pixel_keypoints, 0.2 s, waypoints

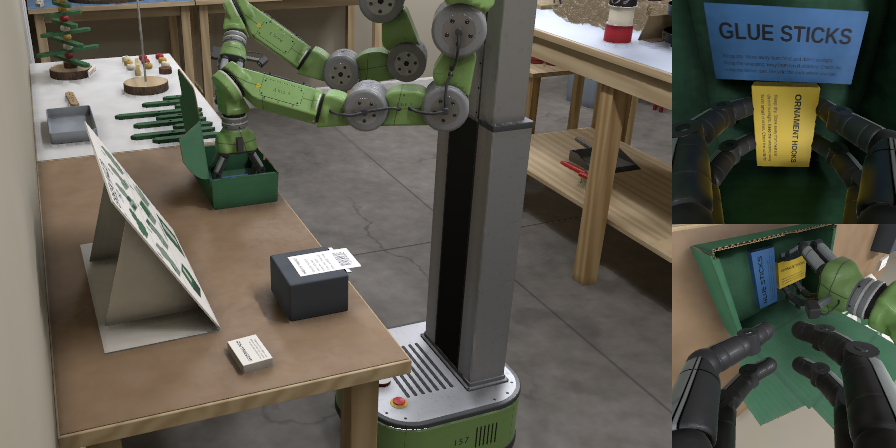R -273 -313 1944, -9 94 -34, 25 -31 -92, 14, tips 19 -15 147, 18 15 147, -18 15 147, -18 -15 147. L -233 -89 1859, 0 90 43, 94 -15 32, 48, tips 19 32 146, 18 -32 146, -18 -32 146, -18 32 146. Base. Camera 1574, 1 -91 -42

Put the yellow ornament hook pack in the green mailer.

R396249500389317502391305498t500500500i500500500m500499500r500500501 L399374501418442502387449500t500501500i500499500m500499500r500501500 B500500500
